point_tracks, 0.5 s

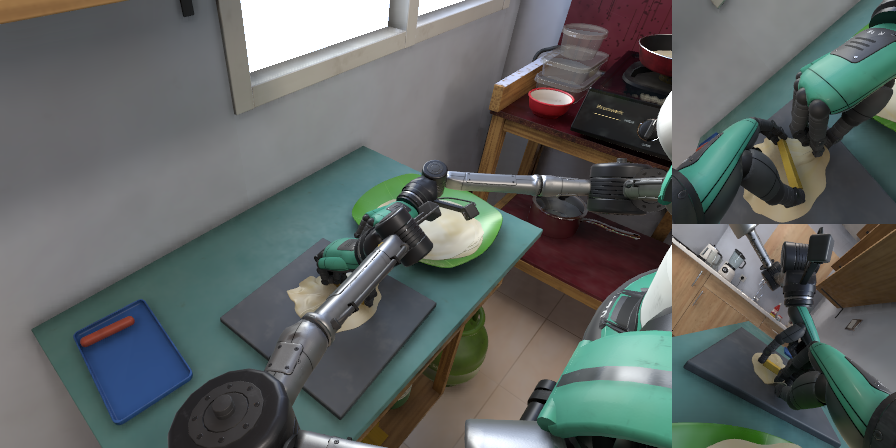R 69 83 796, -41 90 16, -53 -9 -84, 0, tips 15 40 124, 21 53 126, 4 52 125, -13 47 121, -28 49 109. L 21 110 768, -1 75 66, 74 45 -50, 77, tips 15 0 124, 24 -92 125, 6 -92 125, -10 -42 58, -22 -42 52. Base. Camera 611, 0 -76 -65
0: (401.0, 209.5, 0.777)
1: (374.9, 268.1, 0.805)
2: (370.0, 268.1, 0.788)
3: (0.015, 0.040, 0.124)
4: (0.021, 0.053, 0.126)
5: (0.004, 0.052, 0.125)
6: (-0.013, 0.047, 0.121)
7: (-0.028, 0.049, 0.109)
10: (349.6, 234.9, 0.689)
11: (368.3, 299.3, 0.743)
12: (327.2, 270.7, 0.792)
13: (0.015, 0.000, 0.124)
14: (0.024, -0.092, 0.125)
15: (0.006, -0.092, 0.125)
16: (-0.010, -0.042, 0.058)
17: (-0.022, -0.042, 0.052)
base: (0.000, 0.000, 0.000)

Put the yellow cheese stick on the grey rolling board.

0: (401.0, 209.6, 0.777)
1: (375.0, 268.2, 0.805)
2: (370.0, 268.1, 0.788)
3: (0.016, 0.048, 0.122)
4: (0.021, 0.047, 0.124)
5: (0.004, 0.051, 0.125)
6: (-0.012, 0.047, 0.121)
10: (349.8, 236.1, 0.692)
11: (365.2, 297.9, 0.750)
12: (330.4, 273.7, 0.791)
13: (0.015, -0.008, 0.125)
14: (0.023, -0.087, 0.126)
15: (0.006, -0.089, 0.125)
16: (-0.010, -0.043, 0.057)
